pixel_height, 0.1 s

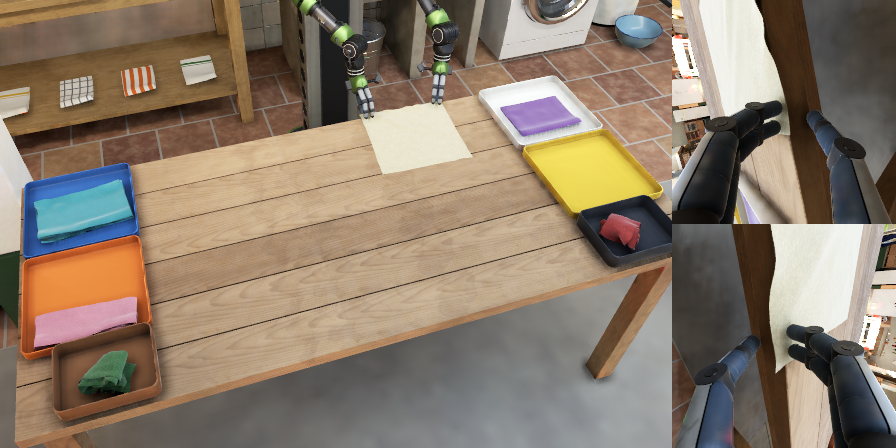R 105 1388 1774, 28 61 -74, 22 -79 -57, 28, tips 0 -34 152, 12 11 147, -12 11 147. L 358 1387 1851, -13 61 -78, 11 79 60, 27, tips 0 34 154, 12 -10 147, -12 -10 147. Base. Camera 1393, 0 74 67, 100 0 0

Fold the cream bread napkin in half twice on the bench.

R367113005500500500491t500509499i500498499m500499500 L435100005500500500498t500498500i500501500m500500500 B500500500
